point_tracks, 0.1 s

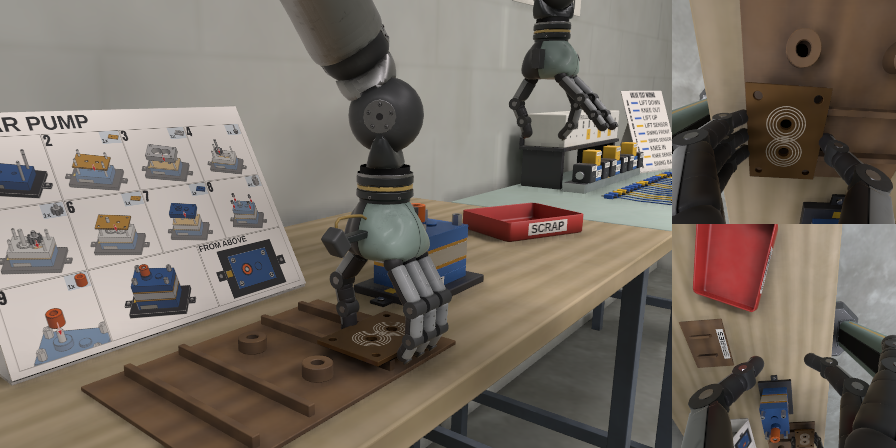R 362 -164 1046, 0 98 21, 75 14 -65, 46, tips 0 -32 145, 23 102 129, 0 31 147, -23 102 129. L 52 117 669, 0 98 21, -74 -14 66, 78, tips 0 49 145, 23 -46 146, 0 -46 146, -23 -46 146. Base. Camera 287, -1 -98 -21
0: (549.1, 56.4, 1.021)
1: (526.1, 127.6, 1.068)
2: (563.1, 128.9, 1.025)
3: (0.000, -0.032, 0.145)
4: (0.023, 0.102, 0.129)
5: (0.000, 0.031, 0.147)
6: (-0.023, 0.102, 0.129)
10: (383.3, 222.4, 0.643)
11: (348.6, 317.8, 0.701)
12: (418.3, 340.5, 0.636)
13: (0.000, 0.049, 0.145)
14: (0.023, -0.046, 0.146)
15: (0.000, -0.046, 0.146)
16: (-0.023, -0.046, 0.146)
base: (0.000, 0.000, 0.000)

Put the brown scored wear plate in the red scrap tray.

0: (549.3, 56.3, 1.021)
1: (526.2, 127.5, 1.068)
2: (563.3, 128.8, 1.025)
4: (0.023, 0.102, 0.130)
10: (383.8, 198.1, 0.638)
11: (353.7, 297.7, 0.690)
12: (413.2, 315.2, 0.635)
13: (0.000, 0.017, 0.139)
14: (0.023, -0.028, 0.145)
15: (0.000, -0.027, 0.145)
16: (-0.023, -0.027, 0.145)
